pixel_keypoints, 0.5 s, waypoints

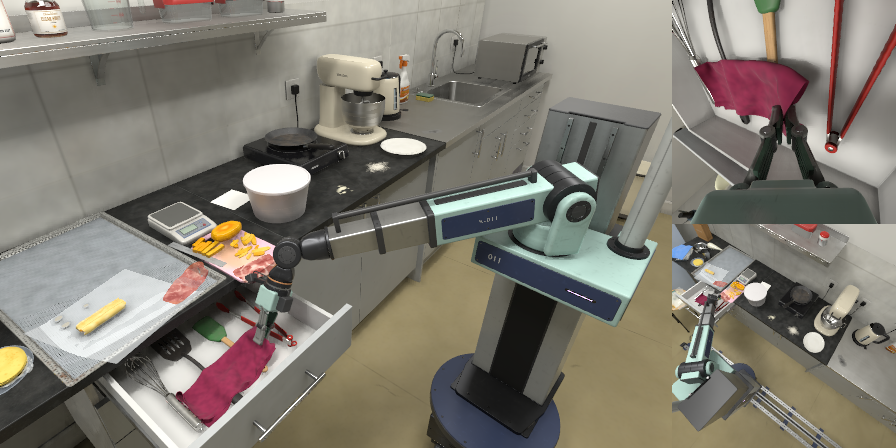R -186 283 1027, -32 94 12, 53 7 84, 3. Base. Camera 834, 0 -85 -53

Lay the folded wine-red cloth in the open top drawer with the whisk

R444602517428668520432666513 B500500500
